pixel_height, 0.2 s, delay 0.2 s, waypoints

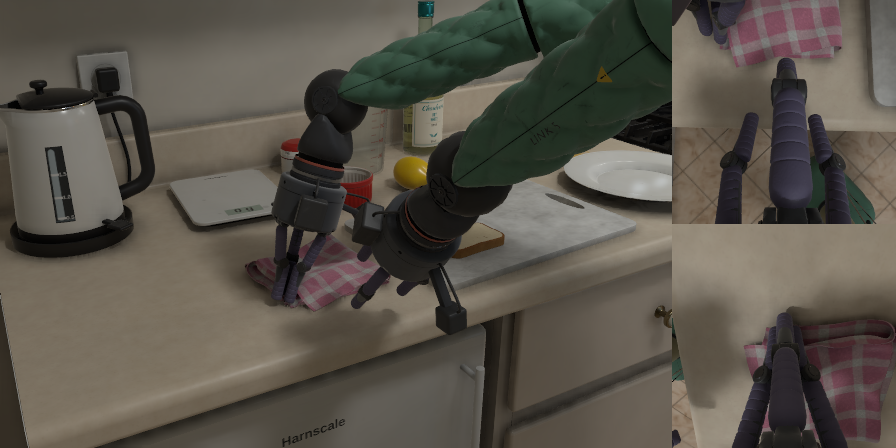R -74 426 788, -29 94 -19, -88 -18 45, 5. L 39 390 743, -31 74 59, 60 -33 73, 58. Camera 443, -1 39 92, 100 2 0

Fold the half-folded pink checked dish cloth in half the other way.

R283276036499500499501 L375279053499499500500
